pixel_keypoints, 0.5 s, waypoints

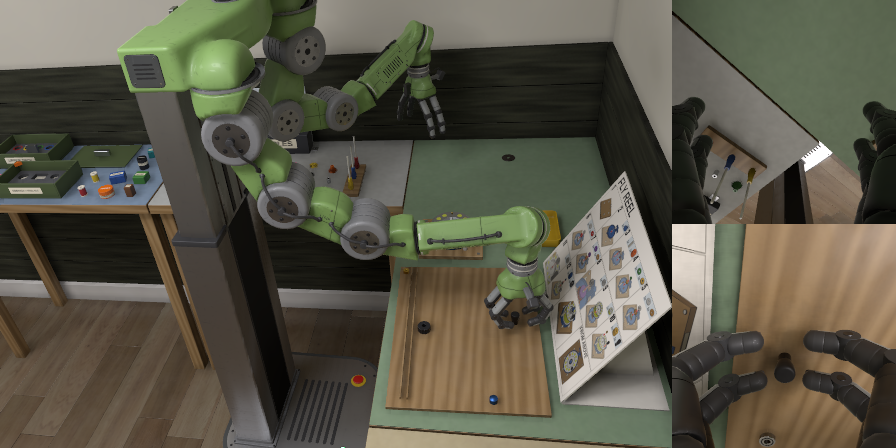R 392 210 1375, 11 81 57, -99 14 -1, 28, tips 19 -22 131, 18 22 130, -18 23 130, -18 -22 131. L 245 -293 1846, 12 81 58, 53 44 -72, 126, tips 18 74 147, 18 -74 147, -18 -74 147, -18 74 147. Base. Camera 1041, -12 -81 -58

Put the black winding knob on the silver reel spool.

R682581501688642501670647501t500504500i500495500m500495500r500505500 L581290500 B500500500
